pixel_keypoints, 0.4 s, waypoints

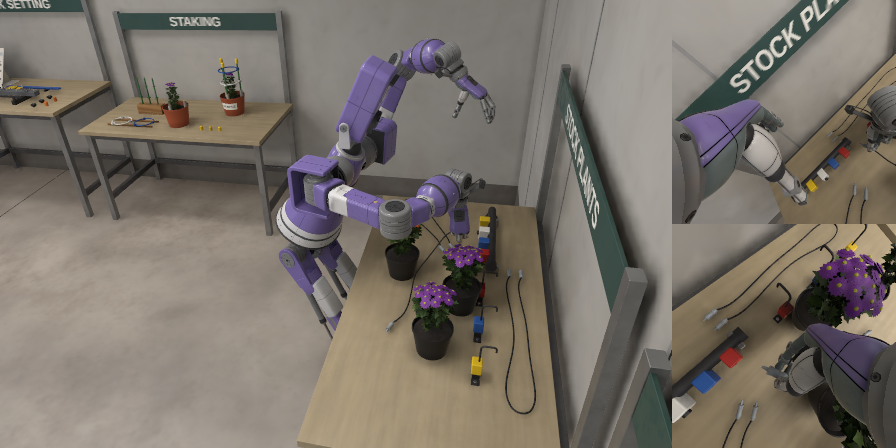R 430 27 1850, 11 35 93, 3 93 -36, 8, tips 15 35 124, 24 58 125, 5 59 125, -10 43 56. L 460 -361 1809, 5 84 54, -87 -23 43, 96, tips 15 12 123, 21 -106 124, 4 -106 125, -13 -107 122. Base. Camera 1231, -5 -84 -54

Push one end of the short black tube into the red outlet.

R625518545624528541624535544t502516494i498492497m501493497r500500500 L637288500 B500500500
